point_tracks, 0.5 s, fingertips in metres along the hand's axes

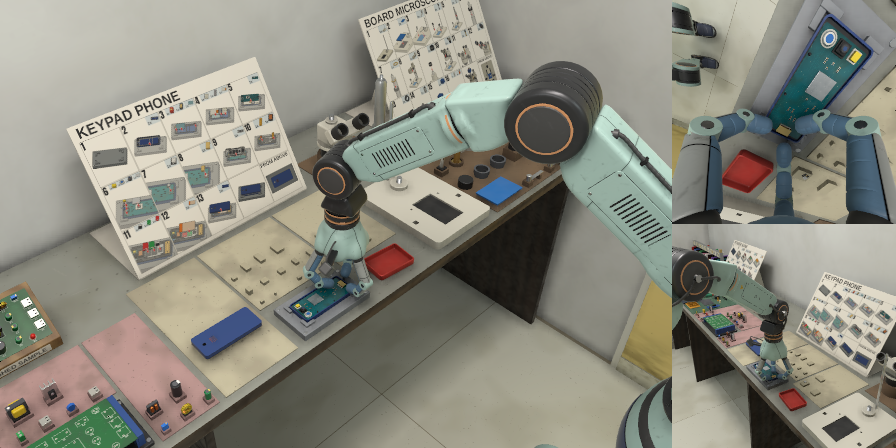R 10 109 1217, 0 78 63, -69 -45 57, 29, tips 0 -23 132, 19 11 133, -20 12 133. Camera 866, 0 -78 -63
0: (341.0, 232.3, 1.142)
1: (350.2, 290.3, 1.203)
2: (331.5, 276.5, 1.231)
3 thumb: (0.000, -0.023, 0.132)
4 index: (0.019, 0.011, 0.133)
5 middle: (-0.020, 0.012, 0.133)

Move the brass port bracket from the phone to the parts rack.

0: (341.0, 233.7, 1.141)
1: (350.3, 291.0, 1.204)
2: (331.4, 277.0, 1.232)
3 thumb: (0.000, -0.023, 0.133)
5 middle: (-0.020, 0.011, 0.132)
